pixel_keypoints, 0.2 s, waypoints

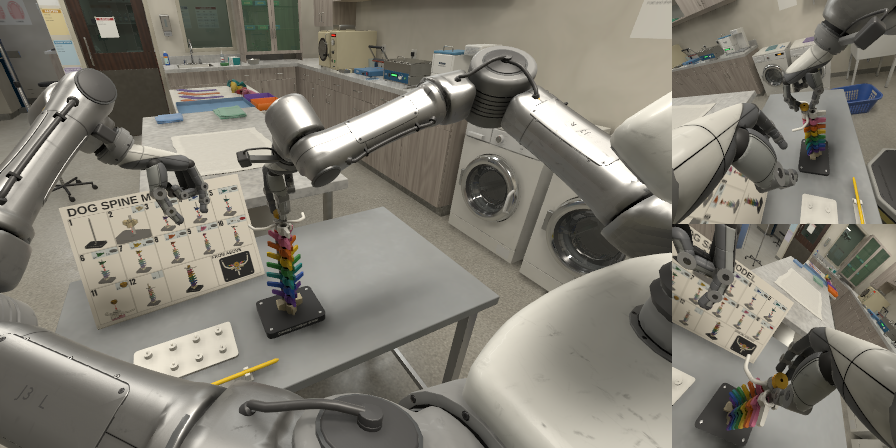R -119 -27 715, 1 86 51, -39 -47 79, 23, tips 15 31 133, 26 72 134, 5 69 134, -11 46 60. L -277 -24 640, 28 90 32, -56 43 -71, 21, tips 14 -24 134, 17 -76 136, 7 -47 80, -11 -43 71. Base. Camera 1394, 0 -86 -51

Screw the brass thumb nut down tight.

R437399500449483511437475490t500502499i500499500m500500500r500500500 L326389501343488498365473504t500500500i500500500m500500500r500500500 B500500500
